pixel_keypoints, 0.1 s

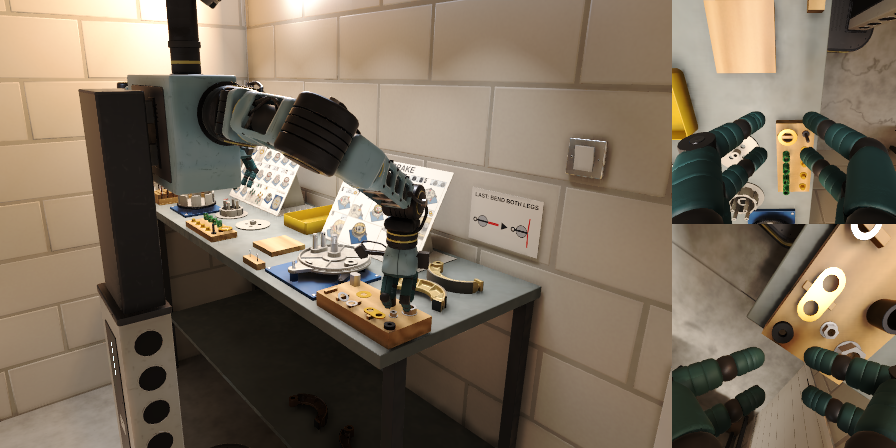R 125 168 996, 0 96 28, 28 -27 92, 27, tips 19 -21 109, 19 22 109, -19 22 109, -19 -23 110. L -300 -127 1554, -1 96 29, -81 16 -57, 32, tips 19 24 131, 19 -24 131, -19 -24 131, -19 23 131. Base. Camera 527, 0 -96 -29

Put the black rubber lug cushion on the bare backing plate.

R564539500559631503563618497t500501499i500496498m500496498r500504497 Lt500501500i500500500m500499500r500501500 B500500500
